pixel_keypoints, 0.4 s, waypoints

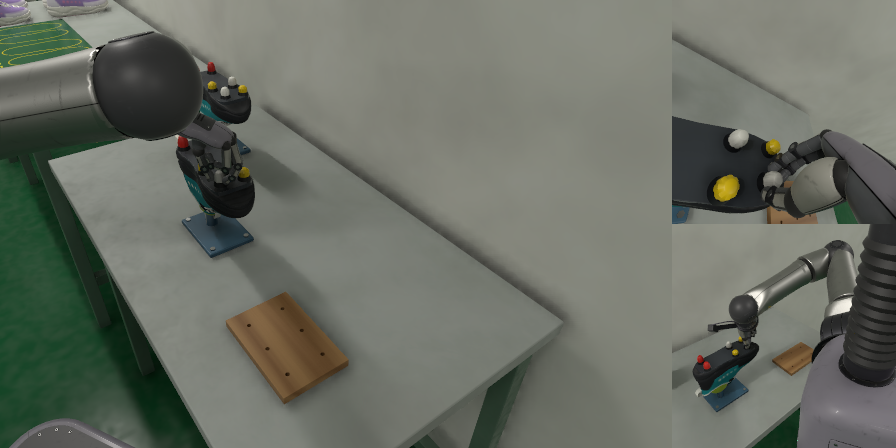R -184 -78 813, -2 80 61, 100 5 -3, 12, tips 12 25 105, 20 50 106, 5 50 106, -8 34 55. Base. Camera 619, 2 -80 -61

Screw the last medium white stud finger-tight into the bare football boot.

R374320499378423503389428496t502516495i498495497m500493496r500500497 B500500500
